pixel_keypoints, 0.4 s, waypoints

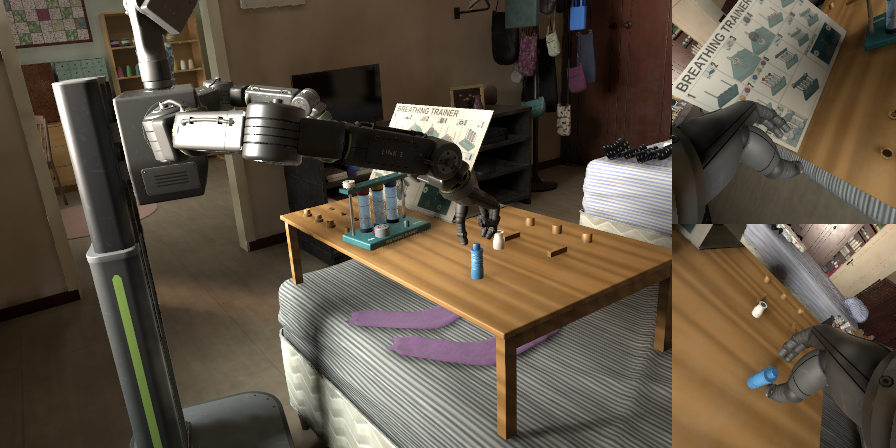R 272 24 1086, 10 94 31, 87 -24 43, 41, tips 13 13 104, 19 66 105, 5 67 105, -8 34 55, -18 33 50. L 23 -201 1705, 11 94 31, -99 7 11, 43, tips 12 -12 104, 20 -67 105, 5 -67 105, -8 -34 55, -18 -33 50. Base. Camera 698, -10 -94 -31

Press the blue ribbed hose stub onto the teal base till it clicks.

R637452509t500501500i500499500m500499500r500500499l501500499 L502342500495402500518399500t500500500i500500500m500500500r500500500l500500500 B500500500
